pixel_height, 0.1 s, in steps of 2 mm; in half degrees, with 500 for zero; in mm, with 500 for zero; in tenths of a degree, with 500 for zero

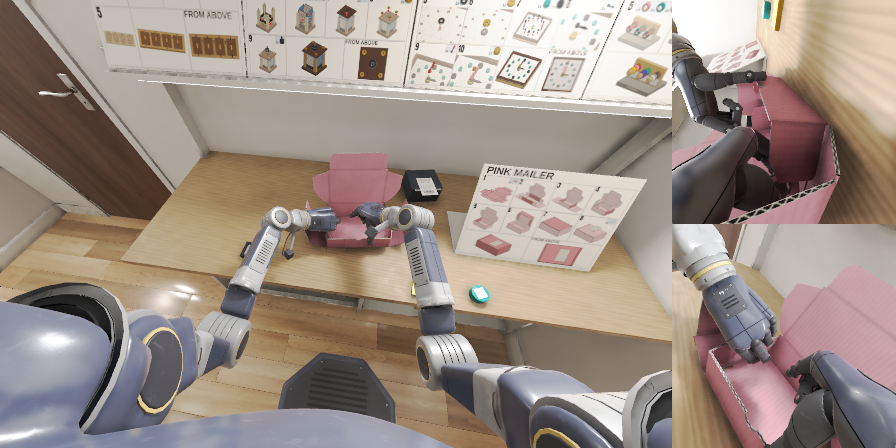R 81 624 445, -21 98 8, -49 -17 85, 71, tips 15 -14 122, 15 101 125, 6 43 74, -10 40 66, -21 39 59. L -26 658 494, 15 72 68, -99 6 15, 0, tips 13 -44 121, 23 -56 126, 6 -54 124, -11 -43 56, -22 -42 51. Base. Camera 1472, 0 81 59, 100 0 0

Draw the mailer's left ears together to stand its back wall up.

R359226423500500500497t499504502i500504498m500501499r500500500l500500499 L328223402502501500500t508465479i496523488m499520489r500500500l501501500
